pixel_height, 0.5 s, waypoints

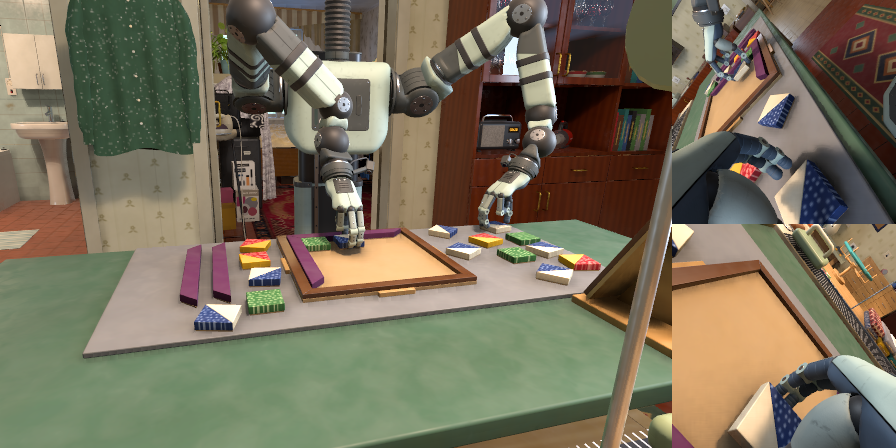R 30 261 805, 0 100 0, 26 0 -97, 45, tips 13 9 104, 20 66 105, 5 66 105, -9 36 46. L 372 265 966, 0 100 0, 87 0 49, 59, tips 13 -4 105, 20 -75 105, 5 -76 105, -8 -34 55. Base. Camera 297, 0 28 96, 100 -1 0

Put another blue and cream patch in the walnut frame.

R348242026500500500485t502516498i499493499m500492498r500500500 L494224021500500500501t500500500i500500500m500501500r500500500 B500500500
